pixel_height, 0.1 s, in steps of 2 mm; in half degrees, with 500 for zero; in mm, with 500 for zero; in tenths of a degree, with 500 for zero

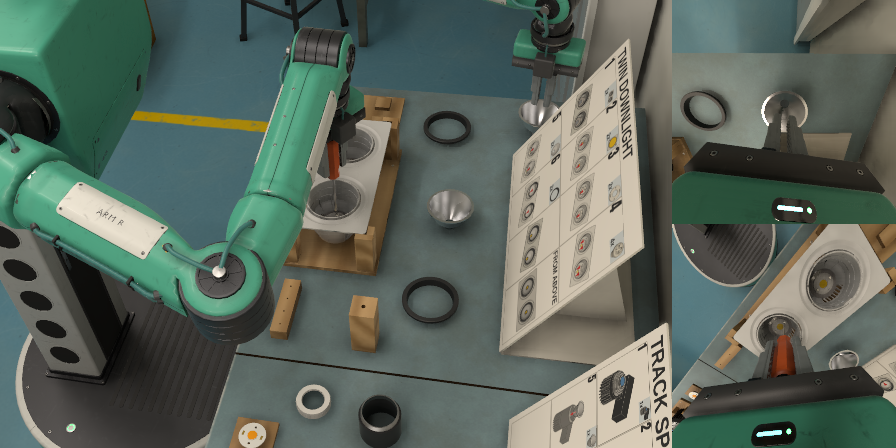R -65 918 958, -1 100 2, 74 -1 68, 25. L 300 987 1172, 0 100 0, 93 0 -36, 9. Base. Camera 1868, -5 74 67, 100 6 0

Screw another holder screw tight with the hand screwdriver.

R330162475499487500475 L541097440500500500501 B500500500
